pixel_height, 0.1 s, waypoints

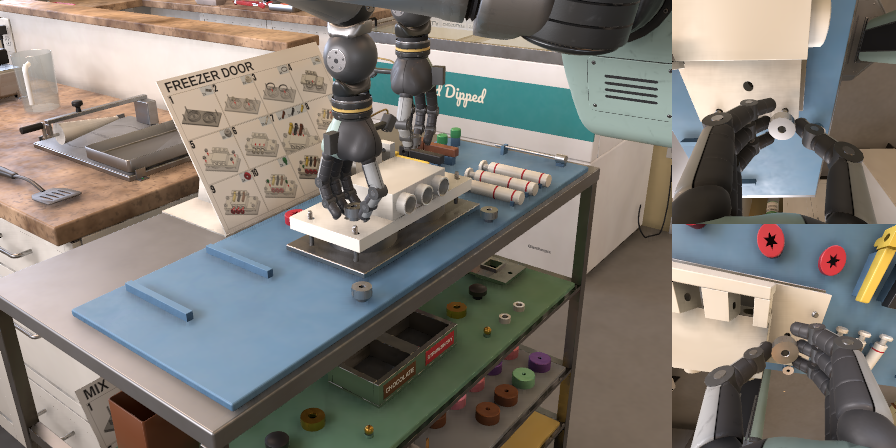R 121 413 1268, 0 100 0, 44 0 90, 24, tips 0 -21 145, 23 16 146, 0 21 147, -23 16 146. L 12 450 1043, 0 100 0, 69 0 -72, 24, tips 0 20 144, 23 -18 145, 0 -22 146, -23 -18 145. Base. Camera 566, -2 42 91, 100 4 0

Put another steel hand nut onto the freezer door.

R411134153500475500486t500504499i500501500m500493498r500501500 L354208114500500500485t500497499i500500500m500505499r500499500 B500499500
